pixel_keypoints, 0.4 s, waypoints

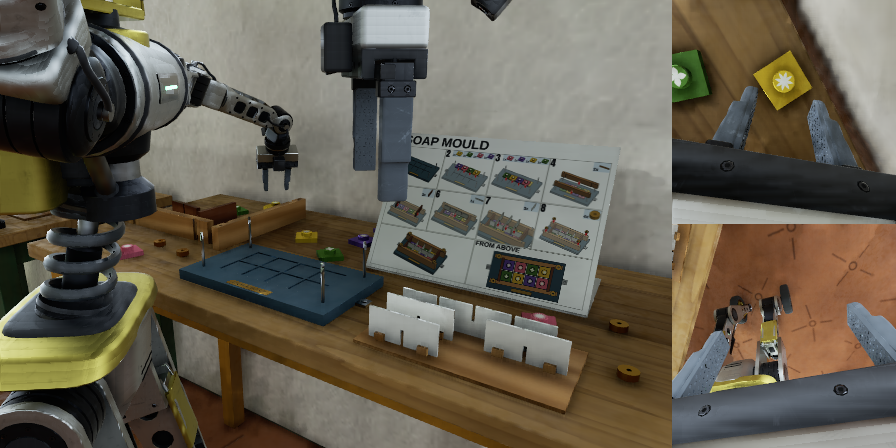R 34 -46 426, 0 96 29, 11 29 -95, 110. L -172 -111 1470, -10 77 63, 97 -7 23, 48. Base. Camera 1233, 0 -96 -29

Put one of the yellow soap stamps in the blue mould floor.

L440412525450462524428465524 B500500500
